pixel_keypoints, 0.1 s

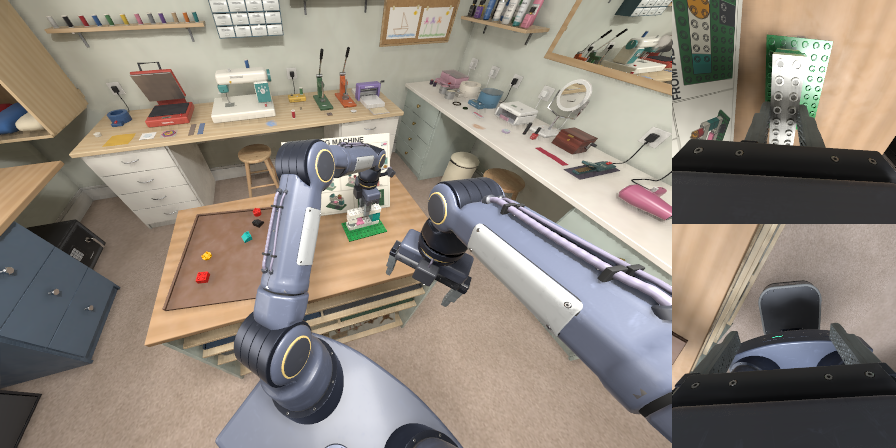R 168 123 462, 0 66 75, 82 43 -38, 110. L 107 -55 848, 0 66 75, 32 71 -63, 30. Base. Camera 691, 0 -66 -75

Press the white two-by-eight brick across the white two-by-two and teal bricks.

R599538500551564500611613500 L530440505528481516526476493 B500500500
